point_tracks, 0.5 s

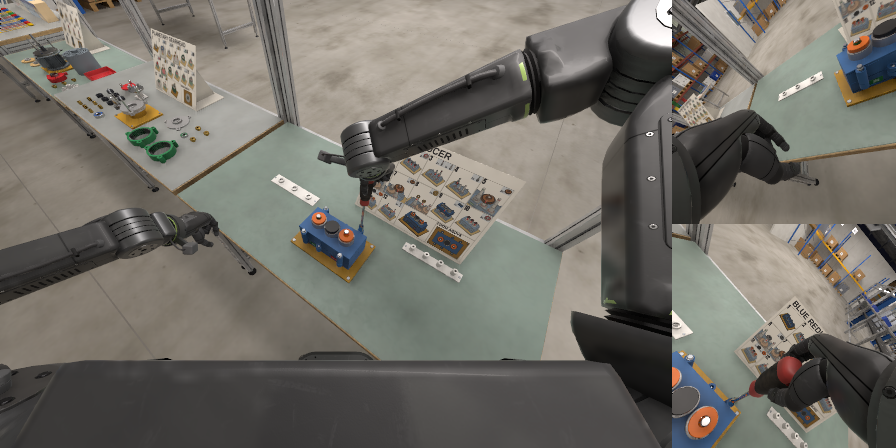R 79 -91 546, 0 56 83, 46 -74 50, 23, tips 13 22 104, 19 58 105, 5 57 105, -8 36 47, -18 35 43. L -322 37 586, 0 56 83, -17 82 -55, 10, tips 13 -24 105, 13 -56 106, 5 -37 62, -9 -34 55, -18 -33 50. Base. Head 0 56. Camera 1549, 0 -56 -83
0: (374.3, 143.4, 0.447)
1: (363.8, 191.4, 0.535)
2: (370.6, 179.9, 0.557)
3: (0.013, 0.022, 0.104)
4: (0.019, 0.058, 0.105)
5: (0.005, 0.057, 0.105)
6: (-0.008, 0.036, 0.047)
7: (-0.018, 0.035, 0.043)
10: (186.5, 209.0, 0.486)
11: (208.9, 242.0, 0.578)
12: (214.4, 232.3, 0.594)
13: (0.013, -0.024, 0.105)
14: (0.013, -0.056, 0.106)
15: (0.005, -0.037, 0.062)
16: (-0.009, -0.034, 0.055)
17: (-0.018, -0.033, 0.050)
base: (0.000, 0.000, 0.000)
head: (0.000, 0.976)

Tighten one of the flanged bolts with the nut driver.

0: (373.5, 143.6, 0.447)
1: (367.2, 193.3, 0.532)
2: (366.5, 178.3, 0.560)
3: (0.013, 0.018, 0.104)
4: (0.020, 0.061, 0.106)
5: (0.005, 0.060, 0.105)
6: (-0.008, 0.035, 0.048)
10: (186.3, 209.2, 0.487)
11: (208.8, 242.1, 0.578)
12: (214.1, 232.4, 0.594)
13: (0.013, -0.023, 0.105)
14: (0.013, -0.055, 0.106)
15: (0.005, -0.036, 0.062)
head: (-0.002, 0.976)
